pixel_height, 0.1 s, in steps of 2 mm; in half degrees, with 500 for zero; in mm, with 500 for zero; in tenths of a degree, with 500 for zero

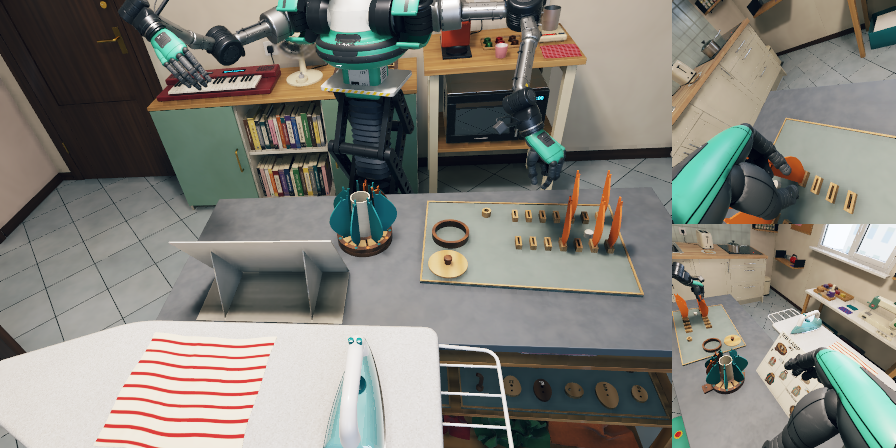R -422 425 1204, 38 90 18, 45 -1 -89, 96, tips 15 -12 123, 21 106 124, 4 106 125, -13 107 122, -28 104 102. L 446 755 1000, -2 100 0, -63 -1 78, 5, tips 15 -32 125, 16 -61 126, 6 -43 74, -10 -40 66, -21 -39 59. Base. Camera 1764, -8 63 77, 99 13 0

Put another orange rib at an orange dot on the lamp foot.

R200072669t500500500i500500500m500500500r500500500 L558185501500457499501t500500500i499500500m500500500r500500500l500500500 B500500500
